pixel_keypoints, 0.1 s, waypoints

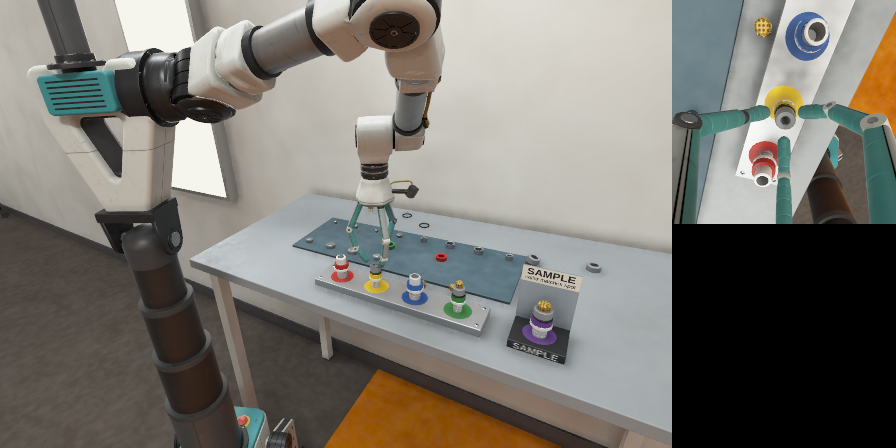R 97 82 901, 6 91 40, -70 33 -63, 35, tips 0 -24 200, 21 12 200, -20 12 199. Base. Camera 561, -8 -90 -42

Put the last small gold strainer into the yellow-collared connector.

R572466479577532478565544482t500503500i498499500m502499500 B501500500
